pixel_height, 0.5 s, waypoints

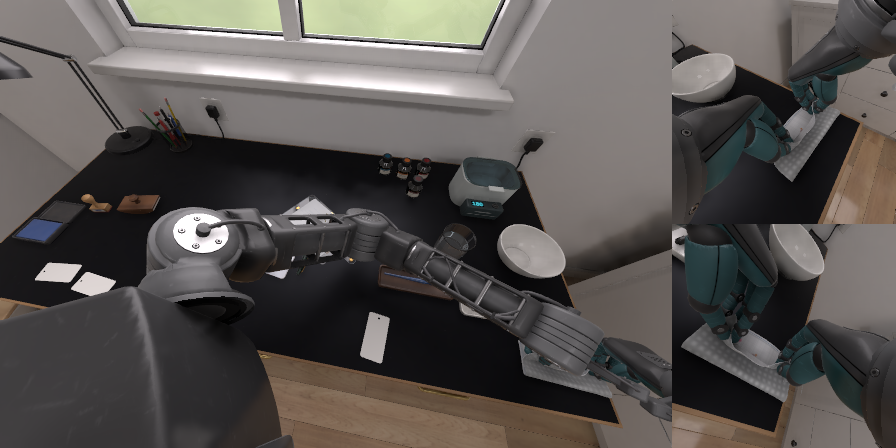R 536 556 -5, 7 96 -25, 28 22 93, 0, tips 17 48 121, 23 57 126, 4 50 123, -12 50 122. L 441 551 19, 17 89 -43, -70 -20 -68, 0, tips 14 -44 123, 22 -53 126, 4 -52 125, -13 -47 122. Base. Camera 583, 0 84 54, 100 0 0

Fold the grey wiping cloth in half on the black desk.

R593371025500500500501t502525485i497478489m501496498r500500500 L543357030500500500501t502488495i498512495m500504498r500499500 B500500500
